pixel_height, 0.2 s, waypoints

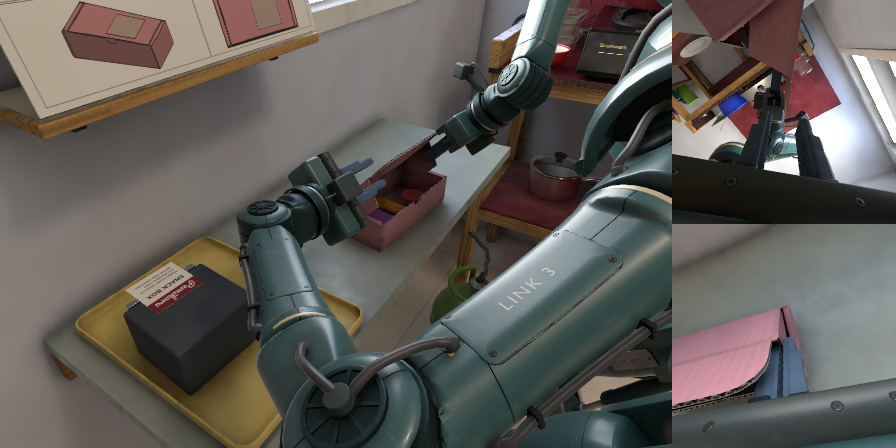R 172 375 755, -50 75 44, 68 4 73, 2. L 44 320 576, 62 8 78, -50 -73 47, 26. Base. Camera 475, -1 58 82, 100 2 0

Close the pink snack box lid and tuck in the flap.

R431153100500500500498 L370174155501503491500 B500500500
